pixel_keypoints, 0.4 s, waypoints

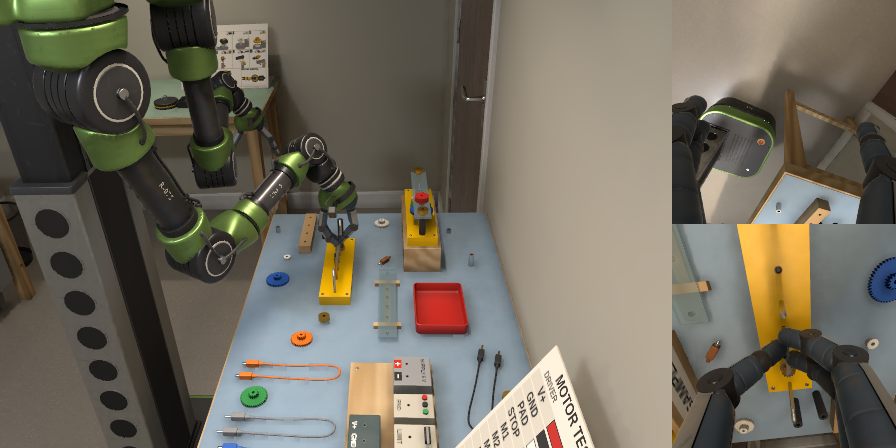R 5 35 1410, 1 86 51, -100 -3 7, 0, tips 0 -6 145, 12 4 145, -12 8 146. L -257 -214 1822, 5 86 51, 96 -17 20, 126, tips 0 75 145, 12 -74 147, -12 -74 147. Base. Camera 851, -5 -86 -51

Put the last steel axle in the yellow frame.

R501454501506521500495520500t500505498i500499499m500494498 L412342500440391500394401500 B500500500
